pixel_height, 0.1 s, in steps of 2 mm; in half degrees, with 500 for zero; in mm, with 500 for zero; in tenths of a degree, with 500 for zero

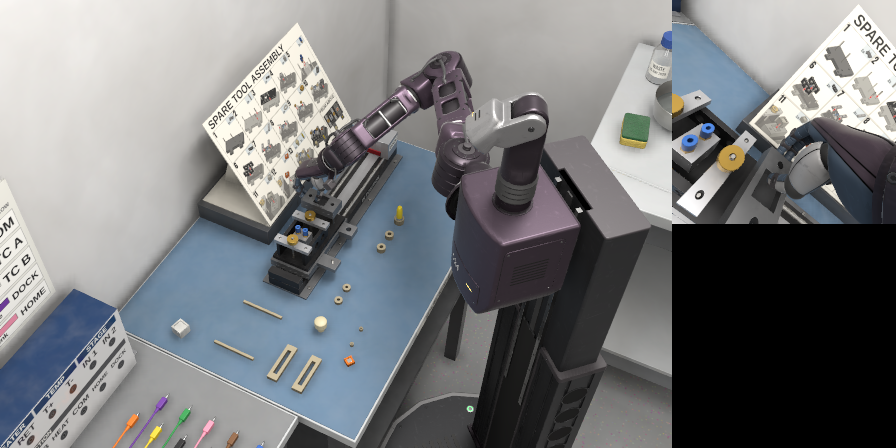R -81 1408 1319, 2 100 -2, -89 3 46, 22, tips 13 22 104, 19 57 105, 5 57 105, -9 36 47, -18 35 42. Base. Camera 2391, -1 75 66, 100 2 0

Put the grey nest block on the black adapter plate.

R310198484500499500485t502525491i499488496m501488495r500500500l500500500 B500500500
